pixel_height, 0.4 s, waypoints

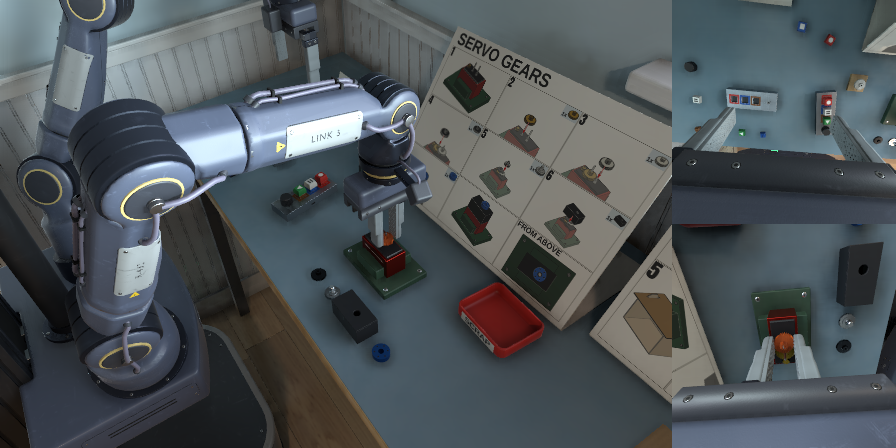R 30 580 583, 0 100 0, -86 0 -52, 22. L -108 454 901, 0 100 0, 53 0 -85, 110. Base. Camera 662, -6 69 72, 100 8 0

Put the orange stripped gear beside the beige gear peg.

R384228091500500500497 L296064208500500500500
